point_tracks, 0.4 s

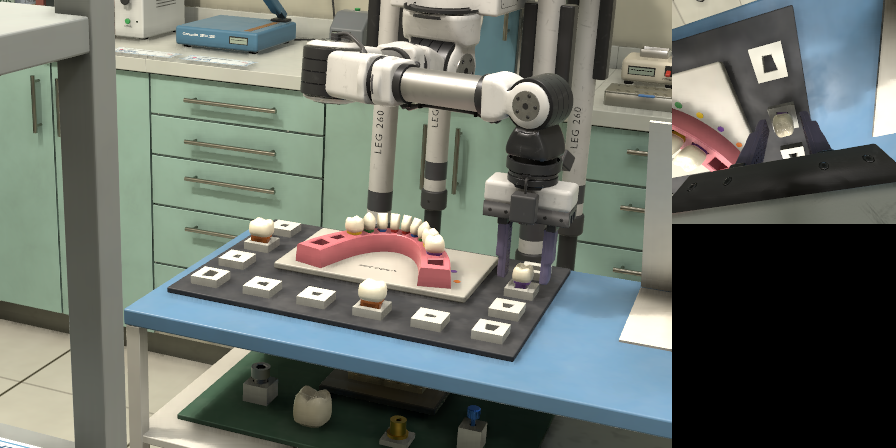R 245 60 1460, -3 95 32, 92 15 -36, 44. Camera 554, 3 -95 -32
0: (531.3, 180.9, 1.421)
1: (499.1, 265.0, 1.471)
2: (547.6, 273.4, 1.448)

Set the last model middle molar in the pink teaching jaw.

0: (531.4, 180.7, 1.421)
1: (508.8, 266.5, 1.467)
2: (537.8, 271.5, 1.453)
